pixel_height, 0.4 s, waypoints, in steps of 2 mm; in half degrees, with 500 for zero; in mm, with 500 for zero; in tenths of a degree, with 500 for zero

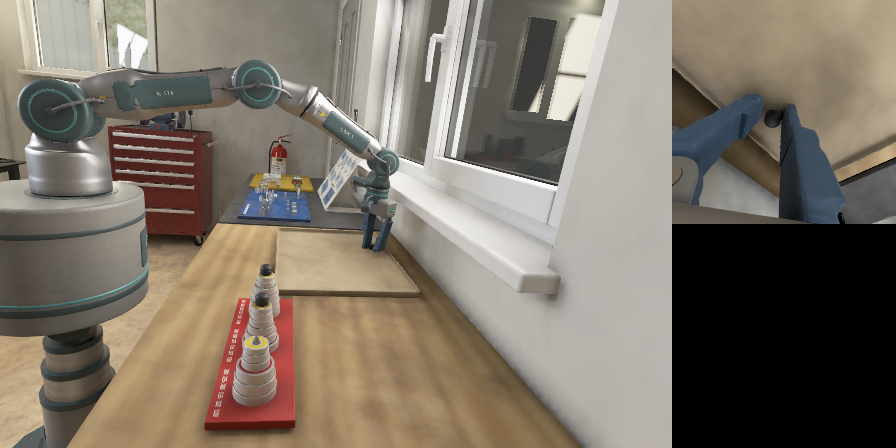R 127 339 1015, -4 100 5, -71 -6 70, 27. Base. Camera 1156, 2 27 96, 100 -9 0

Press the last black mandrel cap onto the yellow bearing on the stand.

R367243409500500500473 B500499500
